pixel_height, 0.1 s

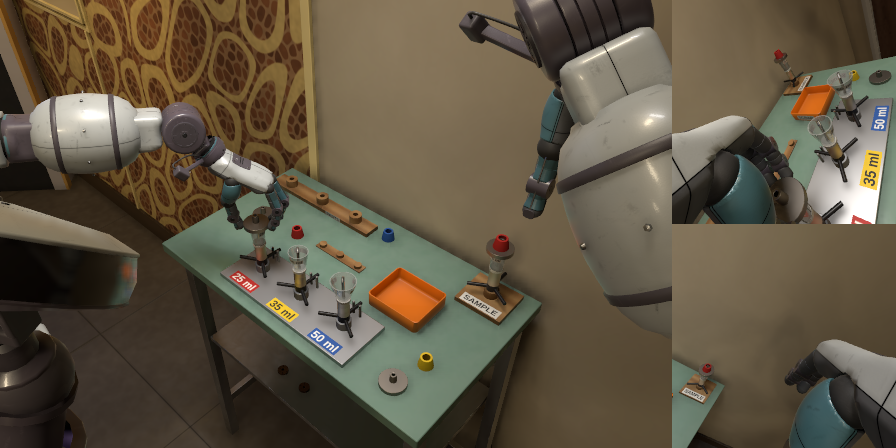R 260 389 550, 0 100 0, 75 0 66, 119, tips 21 -13 152, 30 130 154, 6 130 155. L -187 780 966, 0 100 1, -100 0 -9, 48, tips 21 -23 153, 34 -91 155, 9 -92 154. Base. Camera 934, -1 63 77, 100 2 0

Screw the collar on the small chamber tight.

R570177544t500500500 L255219155499537500485t500487498i500507499m500506499 B500500500
